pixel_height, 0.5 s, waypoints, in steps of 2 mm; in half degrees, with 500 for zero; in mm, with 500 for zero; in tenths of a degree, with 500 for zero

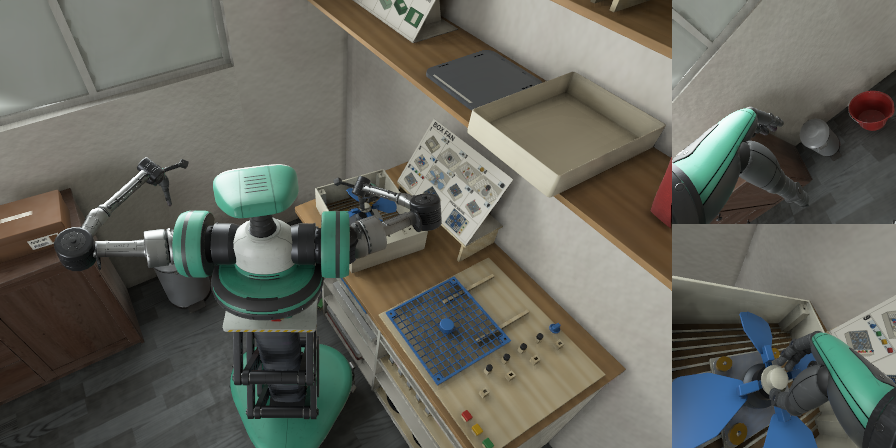R 112 1385 1354, 0 100 0, 38 0 92, 34, tips 15 22 124, 23 72 125, 6 71 125, -10 40 66, -22 39 60. L -611 1175 1212, 0 100 0, 42 0 -91, 96, tips 15 12 123, 21 -106 124, 4 -106 125, -13 -107 122, -28 -104 102. Base. Camera 2271, 0 74 67, 100 1 0

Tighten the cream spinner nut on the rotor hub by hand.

R364204440500515501493t500504500i500494500m500496500r500500500l500500500 L165191548 B500500500
